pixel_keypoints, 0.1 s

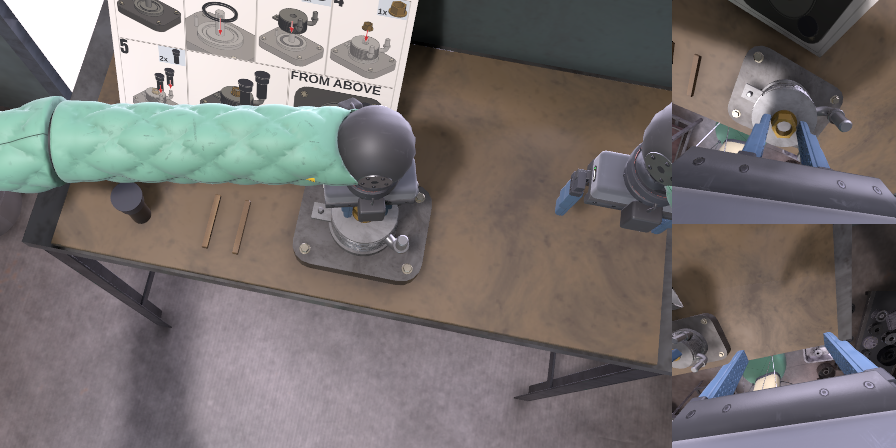R 331 -12 865, 0 29 96, 98 19 -6, 106. L 40 -23 979, -1 29 96, 100 -5 3, 37. Camera 1047, 1 -29 -96

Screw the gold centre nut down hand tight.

R814431500720469500824499500 L532427499546458503510488496
